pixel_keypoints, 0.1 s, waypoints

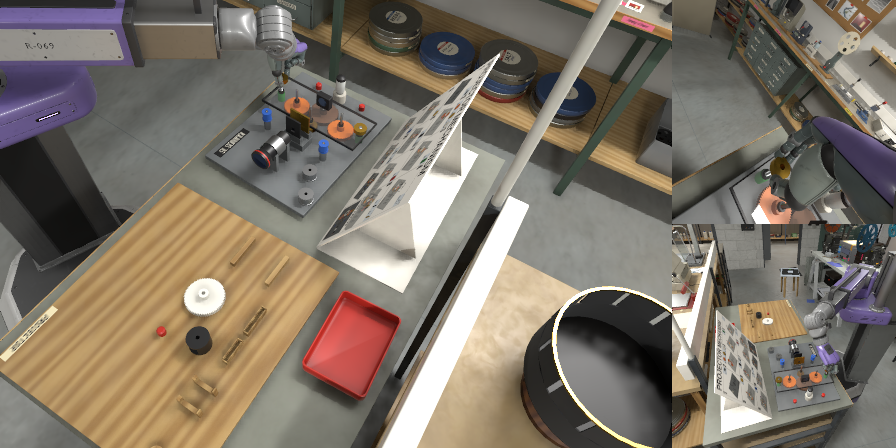R -127 -341 1133, -6 56 83, 15 -82 56, 21, tips 14 30 121, 24 65 123, 6 66 123, -8 29 64, -17 31 56. Base. Camera 842, 6 -56 -83

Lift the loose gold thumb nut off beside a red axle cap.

R442207494443281499446270491t502521492i498491498m500490496r500500499l500500501 B500500500
